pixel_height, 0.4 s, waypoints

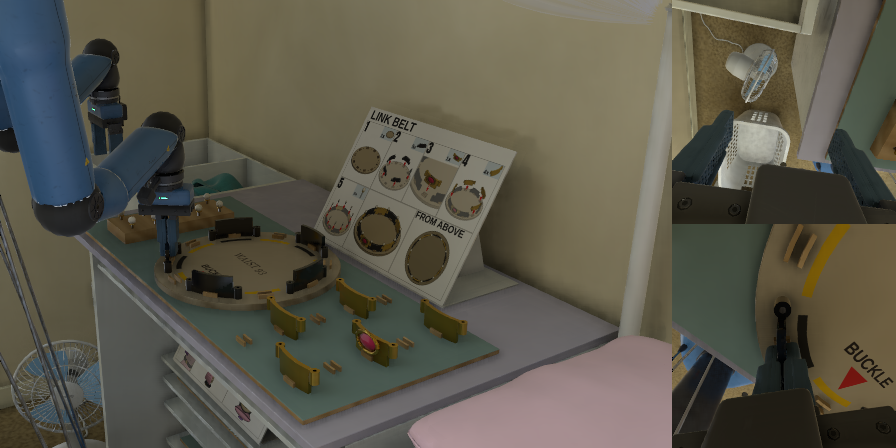R -302 596 1475, 0 100 0, 100 0 -2, 7. L -507 525 1856, 0 100 0, 57 0 -82, 94. Base. Camera 648, 1 34 94, 100 -2 0

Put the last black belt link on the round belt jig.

R168247051499499499523 L107154123 B500500500
